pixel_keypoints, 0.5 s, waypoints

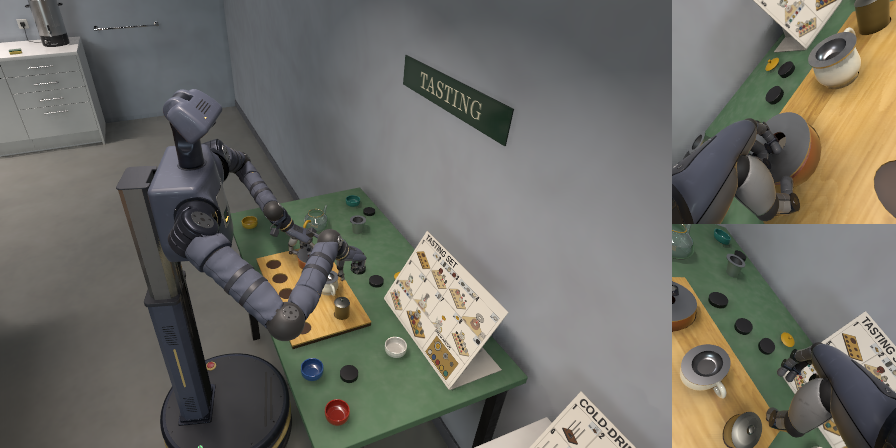R 42 163 1558, 0 83 57, 69 -41 60, 44, tips 15 17 124, 24 76 125, 6 76 125, -10 40 66, -21 39 59. L -130 124 1833, 0 82 57, -100 -3 4, 19, tips 16 -24 106, 17 -70 107, 6 -45 62, -10 -43 56, -22 -42 50. Base. Camera 1186, 0 -83 -56

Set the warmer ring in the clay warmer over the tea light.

Rt500500500i500500500m500500500r500500500l500500500 L465509501460546501473547501t498508501i499492500m500501503r500501502l500501502 B500500500
